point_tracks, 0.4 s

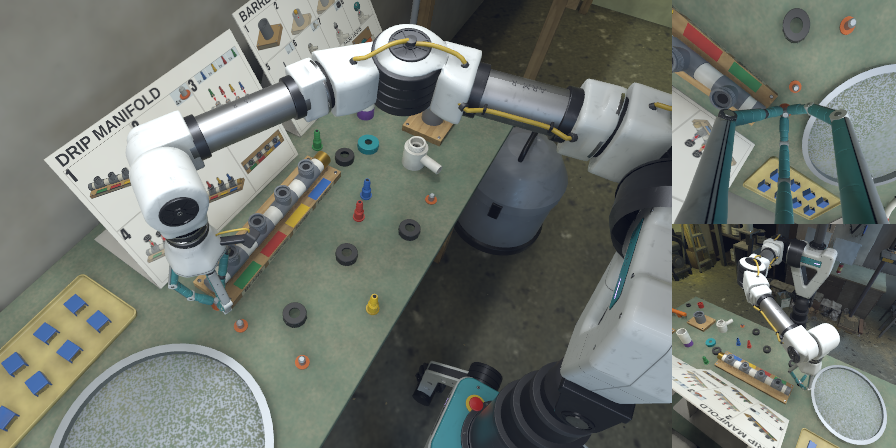R -202 126 826, -1 57 82, -36 76 -54, 8, tips 0 -8 199, 10 6 199, -9 5 199. Base. Camera 827, 1 -57 -82
0: (200.2, 261.7, 0.728)
1: (219.7, 290.7, 0.834)
2: (211.7, 304.4, 0.819)
3: (0.000, -0.008, 0.199)
4: (0.010, 0.006, 0.199)
5: (-0.009, 0.005, 0.199)
base: (0.000, 0.000, 0.000)

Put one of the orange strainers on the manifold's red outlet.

0: (221.7, 196.8, 0.744)
1: (237.3, 235.1, 0.847)
2: (232.2, 244.3, 0.836)
3: (0.000, 0.001, 0.195)
4: (-0.004, -0.001, 0.194)
5: (0.005, -0.002, 0.193)
